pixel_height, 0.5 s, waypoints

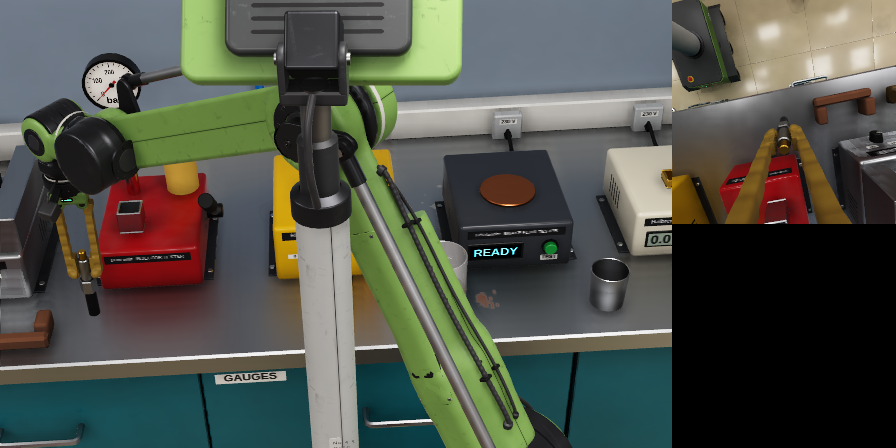R -447 1066 1371, -1 100 -1, -100 -1 -4, 16. Camera 1211, -2 59 81, 100 4 0

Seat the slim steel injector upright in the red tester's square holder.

R083199247500500500484
